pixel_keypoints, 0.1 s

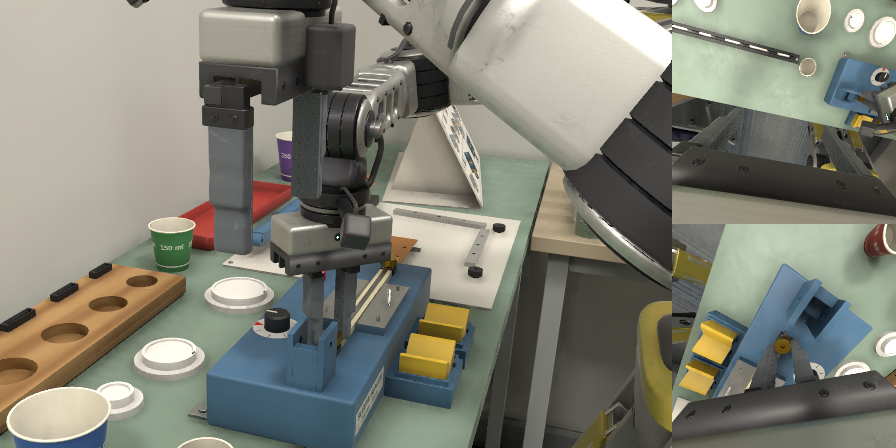R -8 105 798, -4 95 32, -89 11 -44, 21. L -39 -13 499, -4 95 32, 31 -29 90, 110. Base. Camera 1261, 4 -95 -32

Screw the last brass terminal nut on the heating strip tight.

R496486499507649499475658501 L440177500 B500500500
